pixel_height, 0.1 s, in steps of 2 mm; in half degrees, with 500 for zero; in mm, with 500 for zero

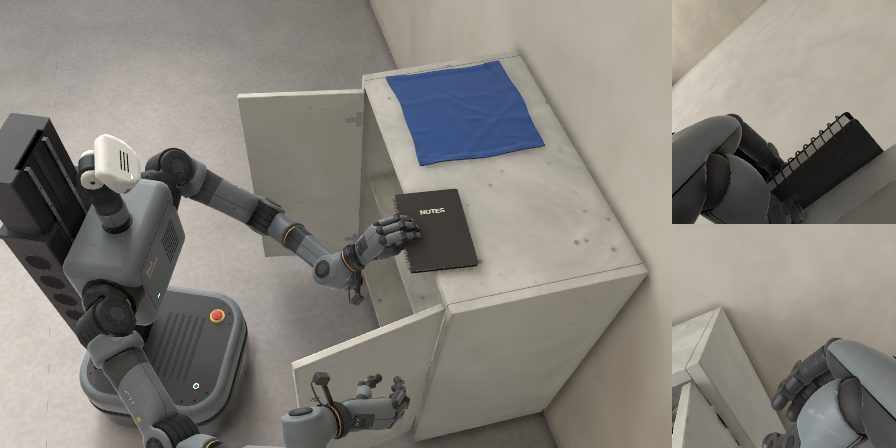R 95 1230 483, 28 56 78, 94 -1 -33, 21, tips 17 28 123, 25 66 125, 6 66 124, -14 66 121. L 171 1205 816, 97 -5 23, 5 100 2, 7, tips 17 -35 123, 24 -58 125, 6 -58 125, -14 -58 121. Camera 2112, 0 82 58, 100 0 0

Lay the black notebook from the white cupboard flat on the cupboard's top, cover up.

R386382441500500500499t500500500i500499500m500500500r500500500 L413237451500500501493t502488496i499508497m500504498r500502499
